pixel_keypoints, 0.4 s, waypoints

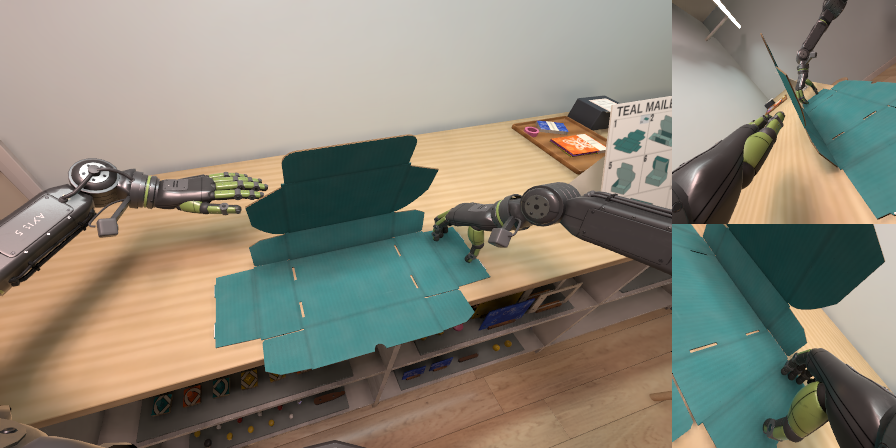R 265 49 667, -1 68 73, -65 -56 52, 67, tips 16 6 125, 21 87 125, 4 88 126, -12 87 122, -27 89 109. L -225 -4 614, 41 54 74, -86 49 13, 30, tips 55 -103 75, 26 -143 97, 4 -153 101, -17 -145 97, -40 -123 85. Base. Head 12 46. Camera 1381, 0 -70 -72

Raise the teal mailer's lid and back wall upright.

R633480504628551511602521498t501504500i500500500m500500500r500498500l500498500 L346441500381505501402486500t500500500i500500500m500499499r500501500 B500500500 E500500
